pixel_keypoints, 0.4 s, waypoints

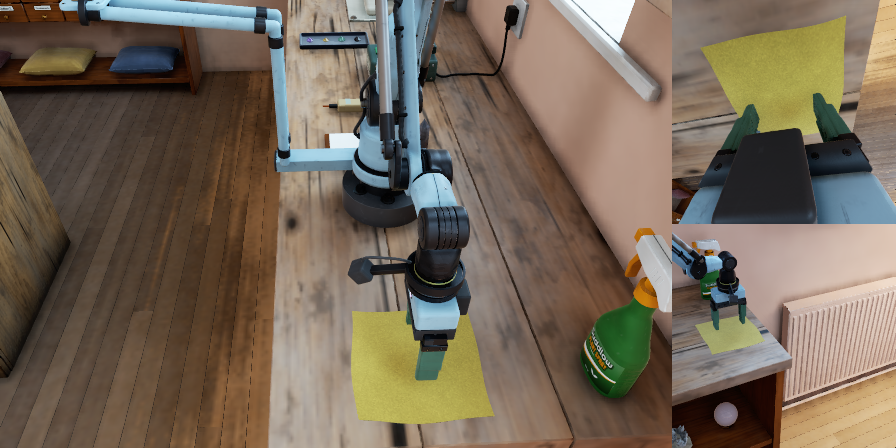R 116 162 724, 0 74 67, 3 67 -74, 79. Camera 1549, 0 -74 -67

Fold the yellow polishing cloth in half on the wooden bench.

R591610523
